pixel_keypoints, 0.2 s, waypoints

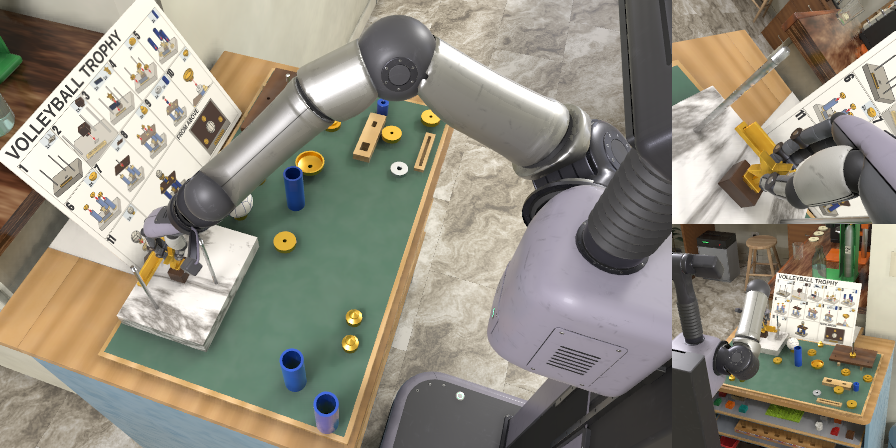R -257 47 892, 1 56 83, -95 -24 17, 4, tips 13 32 105, 19 49 105, 5 48 105, -8 36 47. Base. Camera 866, -1 -56 -83

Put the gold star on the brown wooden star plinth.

R318480505344547505333543504t501516494i500492497m499492496r500500500 B501500500
